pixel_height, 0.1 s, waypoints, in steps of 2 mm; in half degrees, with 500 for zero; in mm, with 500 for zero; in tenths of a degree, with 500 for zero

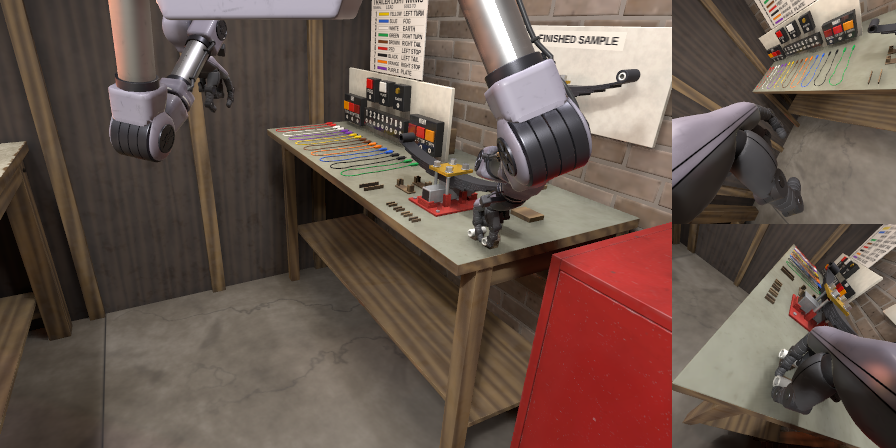R 349 470 944, 10 99 4, -24 -1 97, 4, tips 15 32 124, 21 58 125, 5 44 64, -12 41 57, -27 39 52. L -303 210 1193, 0 100 0, -20 0 -98, 38, tips 15 -10 115, 24 -82 117, 5 -43 74, -11 -40 66, -27 -38 59. Base. Camera 1353, 0 41 91, 100 1 0

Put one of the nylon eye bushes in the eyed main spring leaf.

R487230452500500500496t502523491i498477489m500501499r500501498l500500499 L219107572500500500499t499500500i500500500m500500500r500500500l500500500 B500500500
